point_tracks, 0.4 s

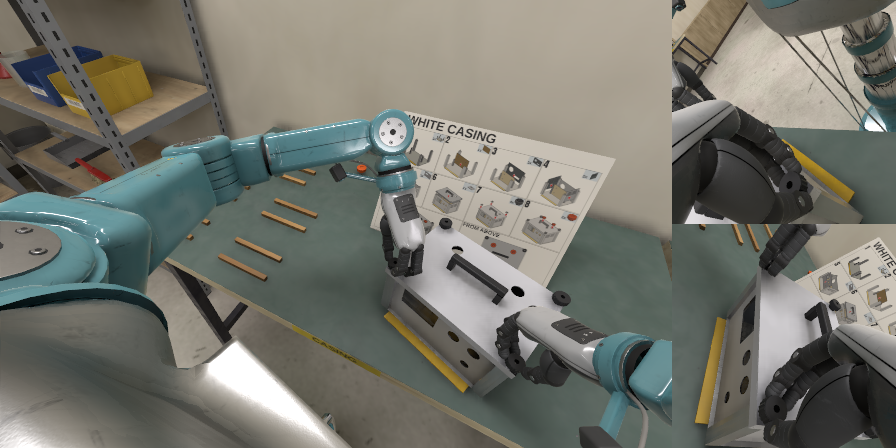R 255 192 420, 1 70 72, -21 -70 68, 15, tips 9 31 123, 24 61 125, 6 62 124. L 106 69 538, 0 69 73, -38 -67 63, 16, tips 17 -31 124, 23 -62 125, 6 -62 124. Base. Head 39 47. Camera 1443, 0 -69 -73
0: (562.4, 320.3, 0.334)
1: (524.5, 373.1, 0.408)
2: (508.9, 347.7, 0.432)
3: (0.009, 0.031, 0.123)
4: (0.024, 0.061, 0.125)
5: (0.006, 0.062, 0.124)
10: (405.4, 213.8, 0.450)
11: (388.8, 253.7, 0.549)
12: (398.9, 268.9, 0.526)
13: (0.017, -0.031, 0.124)
14: (0.023, -0.062, 0.125)
15: (0.006, -0.062, 0.124)
base: (0.000, 0.000, 0.000)
head: (0.677, 0.812)

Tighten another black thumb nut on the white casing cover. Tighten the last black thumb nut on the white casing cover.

0: (563.0, 320.7, 0.333)
1: (515.2, 366.1, 0.414)
2: (516.2, 352.1, 0.427)
3: (0.020, 0.039, 0.121)
4: (0.022, 0.057, 0.124)
5: (0.006, 0.060, 0.124)
10: (405.4, 213.6, 0.449)
11: (395.0, 256.8, 0.543)
12: (393.4, 265.6, 0.530)
13: (0.013, -0.051, 0.117)
14: (0.022, -0.053, 0.122)
15: (0.006, -0.056, 0.122)
head: (0.676, 0.812)
